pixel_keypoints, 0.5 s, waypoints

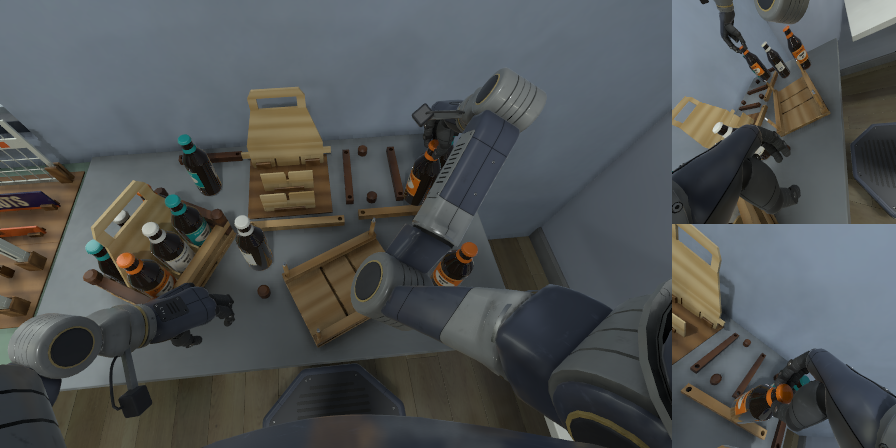R 202 -157 674, 0 49 87, -10 -87 49, 18, tips 15 30 124, 24 62 125, 5 64 125, -10 43 56, -22 42 51. L -223 186 586, 0 50 86, -75 57 -33, 41, tips 15 -19 124, 24 -75 125, 6 -74 125, -10 -40 66, -21 -39 59. Base. Head -6 60. Camera 733, 0 -50 -87

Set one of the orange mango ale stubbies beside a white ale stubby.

R670328475645406483642392473t503524491i498488496m500489495r500500500l501499501 L348626500359673498390636501t500500500i500499500m500500500r500500500l500500500 B500500500 E500500
